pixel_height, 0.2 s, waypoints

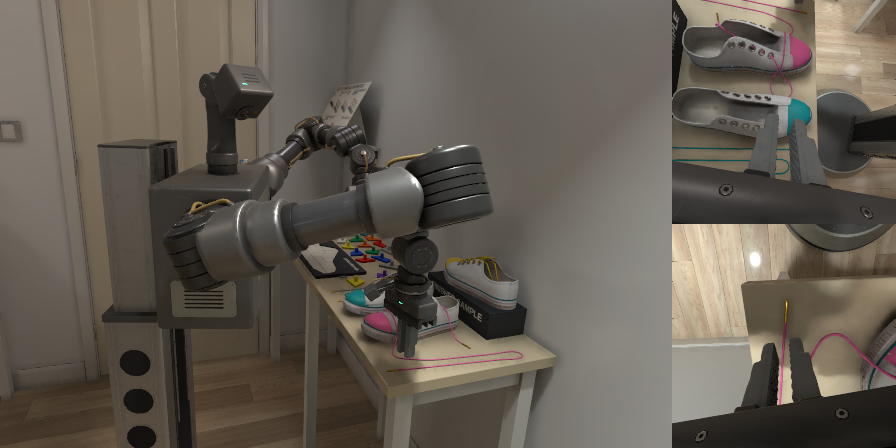R 160 456 779, 0 100 0, -49 0 87, 12. L 101 292 1105, 10 81 -58, -99 1 -16, 12. Base. Camera 507, 1 25 97, 100 -4 0

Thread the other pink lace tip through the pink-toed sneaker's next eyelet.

R402352041499498500500 L368228214501500499501 B500500500
